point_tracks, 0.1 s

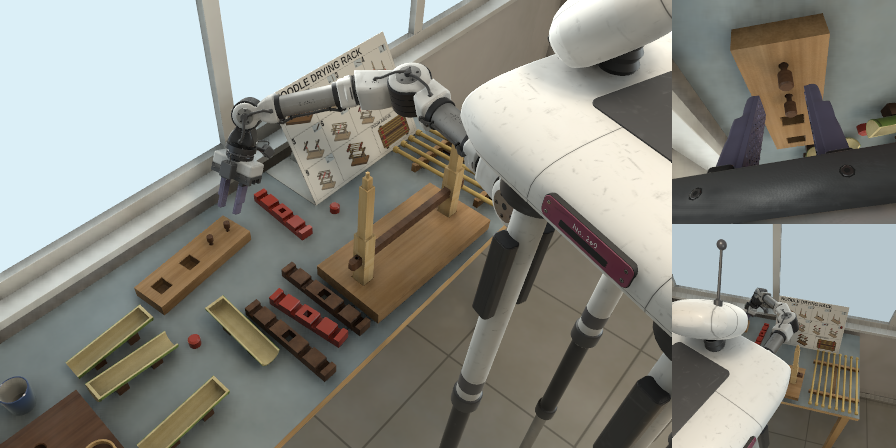R -250 -44 1438, -25 90 36, 85 38 -37, 34. Base. Camera 1100, 0 -69 -72
0: (238.5, 156.4, 1.394)
1: (219.8, 200.0, 1.448)
2: (237.8, 208.6, 1.428)
base: (0.000, 0.000, 0.000)

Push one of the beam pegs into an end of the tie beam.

0: (238.8, 161.8, 1.401)
1: (221.1, 205.6, 1.453)
2: (237.5, 213.3, 1.435)
